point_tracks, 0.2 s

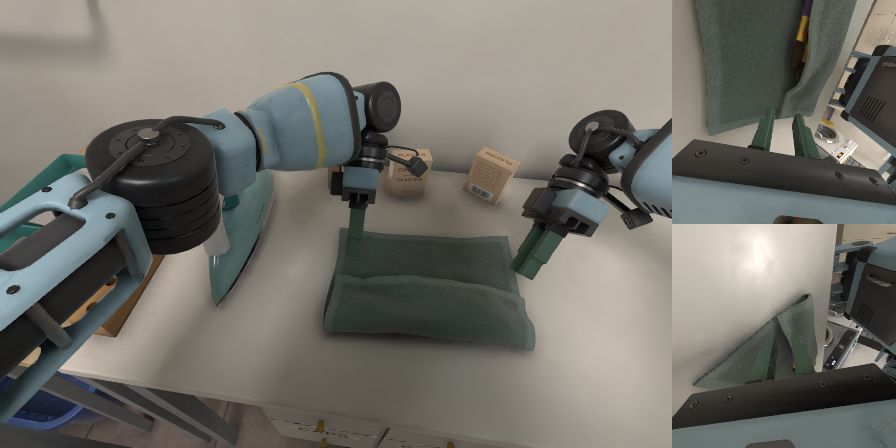R 284 65 491, -48 87 13, -11 9 -99, 22. L 29 35 513, -10 98 15, -11 14 -98, 25. Base. Head 9 49. Camera 1279, 0 -66 -75
0: (569.0, 196.4, 0.475)
1: (517.0, 263.3, 0.511)
2: (529.8, 269.5, 0.470)
10: (361.8, 168.3, 0.495)
11: (352.6, 248.2, 0.491)
12: (354.2, 242.3, 0.535)
base: (0.000, 0.000, 0.000)
head: (0.152, 0.849)

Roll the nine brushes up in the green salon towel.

0: (566.6, 186.5, 0.469)
1: (514.0, 253.0, 0.520)
2: (527.6, 262.4, 0.473)
10: (363.7, 162.6, 0.487)
11: (354.7, 243.8, 0.492)
12: (356.7, 234.9, 0.540)
head: (0.154, 0.849)
